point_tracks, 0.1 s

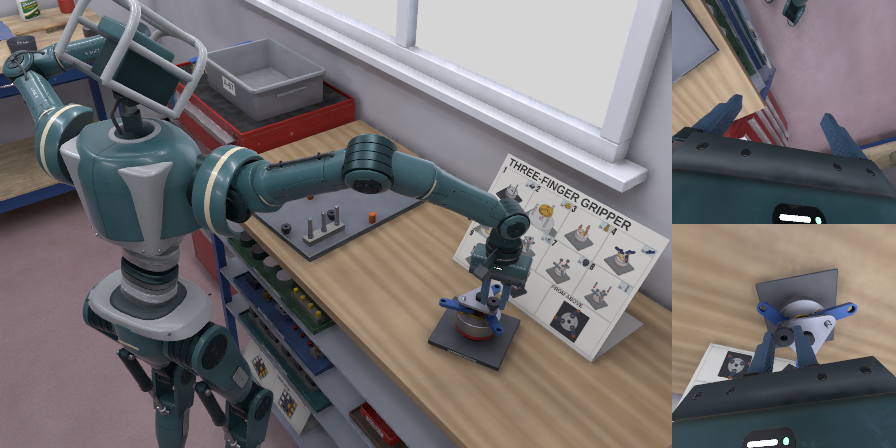R 327 158 1268, 2 80 60, -90 -25 37, 27. L -487 -291 1627, 1 80 60, -100 -1 3, 110. Base. Camera 1023, -1 -80 -60
0: (501.3, 254.6, 1.196)
1: (504.1, 302.7, 1.259)
2: (481.8, 295.9, 1.276)
10: (142.5, 70.5, 1.555)
11: (127.4, 113.2, 1.629)
12: (175.8, 113.5, 1.625)
base: (0.000, 0.000, 0.000)

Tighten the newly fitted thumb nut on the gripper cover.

0: (501.3, 254.6, 1.196)
1: (503.1, 302.8, 1.259)
2: (482.9, 295.7, 1.277)
